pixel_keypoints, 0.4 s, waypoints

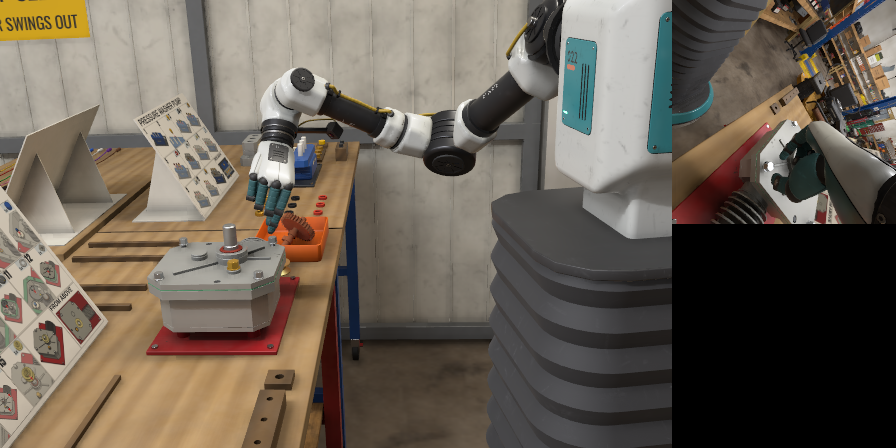R -114 -3 1248, -24 93 28, 14 32 -94, 11, tips 15 28 124, 15 66 126, 6 43 74, -10 40 66, -21 39 59. Base. Camera 1442, -4 -94 -32

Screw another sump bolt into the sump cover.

R451419507436510509437520505t500500500i500501500m500500500r500500500l501500500 B500500500
